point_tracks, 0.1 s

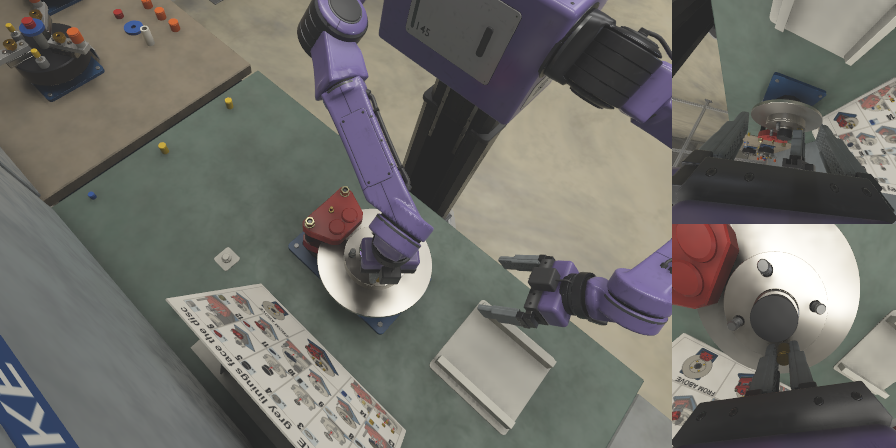R 85 97 790, -5 44 90, 100 1 5, 18. L 287 111 728, -59 3 81, -51 76 -40, 94. Base. Camera 888, 5 -44 -90
0: (389.9, 249.6, 0.683)
1: (369.5, 273.5, 0.789)
2: (389.1, 273.6, 0.791)
10: (567.9, 292.9, 0.631)
11: (485.4, 312.9, 0.705)
12: (507.9, 260.0, 0.751)
base: (0.000, 0.000, 0.000)

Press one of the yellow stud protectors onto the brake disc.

0: (389.8, 250.0, 0.683)
1: (371.8, 273.8, 0.790)
2: (386.7, 273.9, 0.792)
10: (567.8, 292.6, 0.631)
11: (485.3, 312.7, 0.705)
12: (507.8, 259.8, 0.751)
